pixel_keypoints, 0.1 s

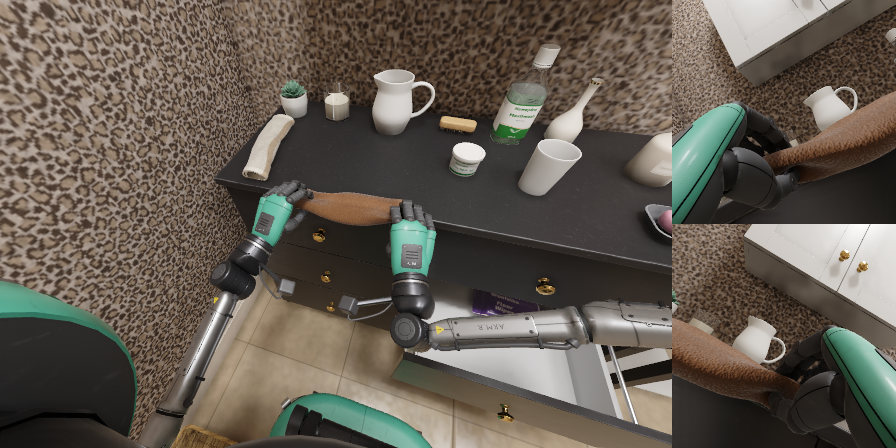R 122 -7 528, 7 -40 92, 6 -91 -40, 14, tips 16 36 122, 21 63 124, 4 67 124, -12 64 122, -27 66 109. L -66 -47 575, 49 -32 81, -13 89 43, 14, tips 16 -36 122, 21 -63 124, 4 -67 125, -13 -64 122, -28 -66 109. Base. Head 18 42. Camera 1265, -5 -64 -77

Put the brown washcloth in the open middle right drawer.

R568540505556504499558491510t502522490i499488496m500493498r500498500l500499500 L433496505470477499471465509t502478490i499513496m500506497r500502500l500502500 B500500500
